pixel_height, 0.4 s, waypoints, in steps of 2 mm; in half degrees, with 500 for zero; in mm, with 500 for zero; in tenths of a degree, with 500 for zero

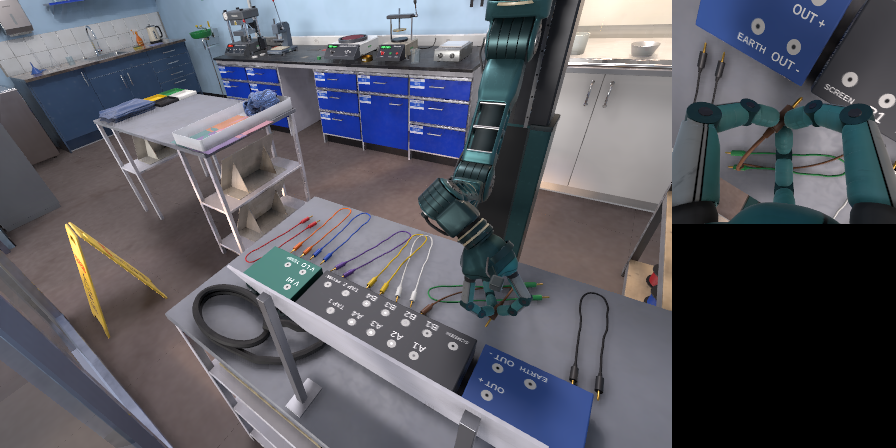R 236 563 414, 14 94 -31, -74 31 59, 9, tips 0 -14 137, 8 5 136, -13 7 137. Base. Camera 1503, -7 60 79, 99 12 0

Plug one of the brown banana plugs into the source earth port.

R505321472505518477491t500504497i500500500m504496496 B500500500
